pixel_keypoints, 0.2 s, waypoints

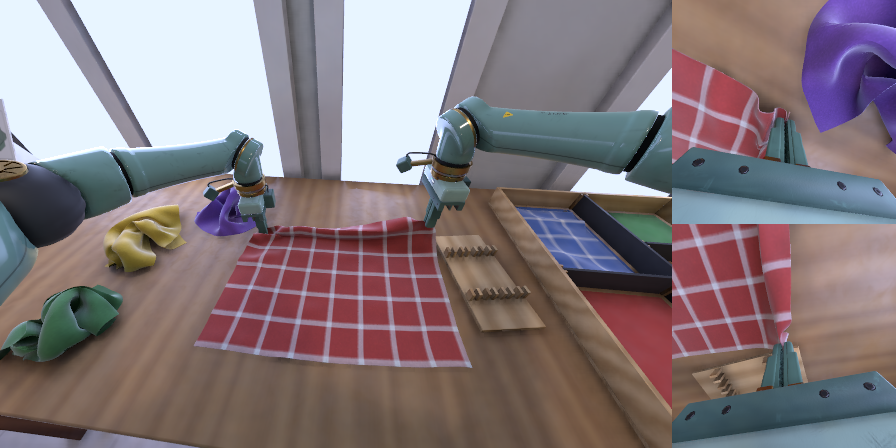R 217 -8 522, 0 74 67, 0 -67 74, 2. L -192 13 598, 0 75 66, -13 -66 74, 3. Base. Head 0 42. Camera 426, 0 -74 -67

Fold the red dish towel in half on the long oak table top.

R612425486597500483593488493 L412440463424497464423503474 B500500500 E501500
